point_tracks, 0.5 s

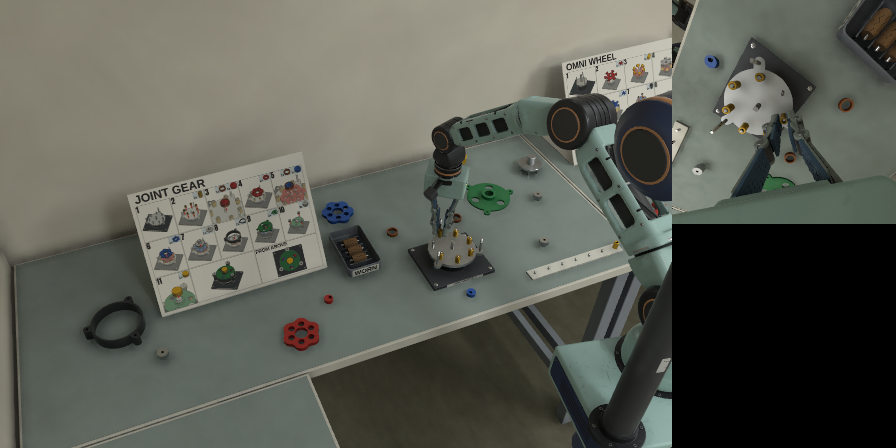R 263 8 1681, 2 73 68, -95 -20 25, 12. Base. Camera 1224, -2 -74 -67
0: (444.1, 189.4, 1.600)
1: (446.3, 227.4, 1.677)
2: (433.7, 224.9, 1.685)
base: (0.000, 0.000, 0.000)

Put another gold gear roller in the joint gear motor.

0: (443.9, 191.7, 1.605)
1: (443.6, 229.0, 1.684)
2: (435.8, 227.4, 1.689)
